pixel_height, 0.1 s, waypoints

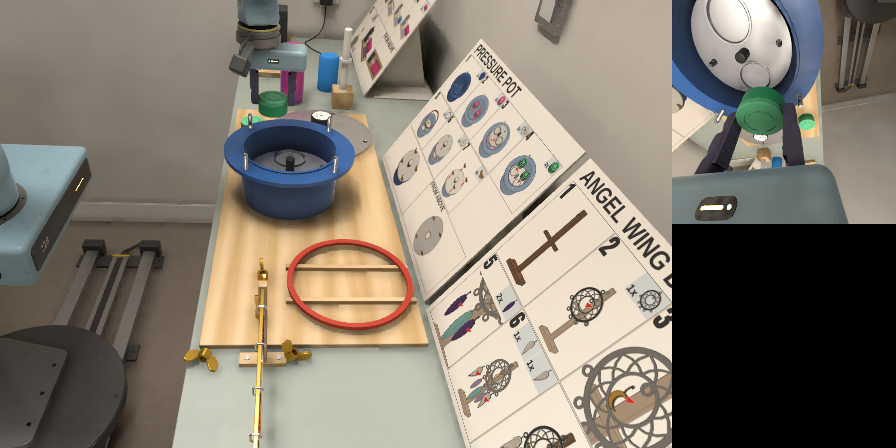R -100 368 826, 0 100 0, -100 0 -4, 48. Base. Camera 549, 5 60 79, 100 -8 0

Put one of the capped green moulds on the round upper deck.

R270108182499505500491 B500500500
